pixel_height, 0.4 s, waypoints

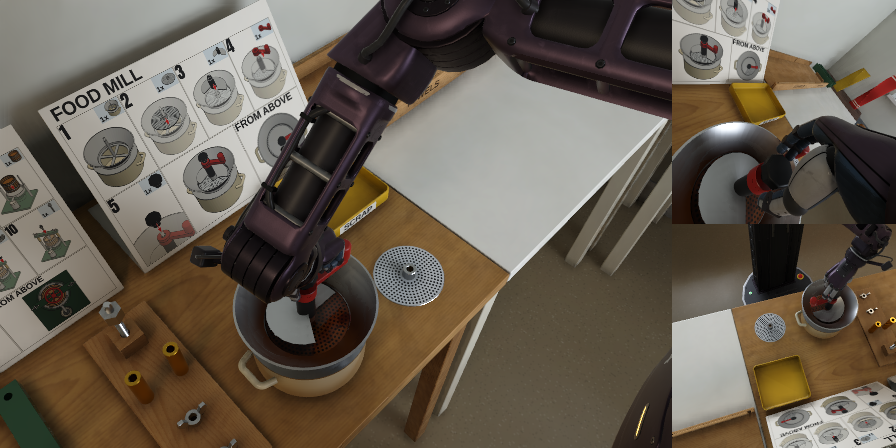R -40 598 379, 1 100 0, 36 0 93, 46, tips 13 10 105, 20 68 106, 5 68 106, -9 34 55, -18 33 50. Base. Camera 804, 0 79 61, 100 0 0

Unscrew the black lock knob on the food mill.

R303273205501502500499t500500500i500500500m500500500r500500499l500500500 B500500500
